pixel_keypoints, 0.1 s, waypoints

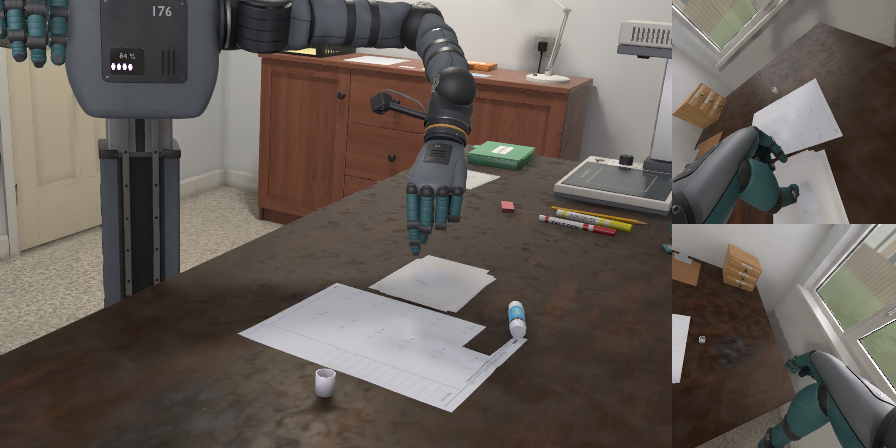R -284 -179 807, -6 95 30, 28 31 -91, 96, tips 15 -12 123, 21 106 124, 4 106 125, -13 107 122, -28 104 102. L 115 21 1104, -5 95 30, 28 -28 92, 21, tips 15 -22 125, 15 -71 126, 6 -44 74, -10 -40 66, -22 -39 59. Camera 420, 6 -95 -30

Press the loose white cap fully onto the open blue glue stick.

R212096500221224500216243500 L589394500586513506578531494t500514502i501486502m499497521r500500500l500500499
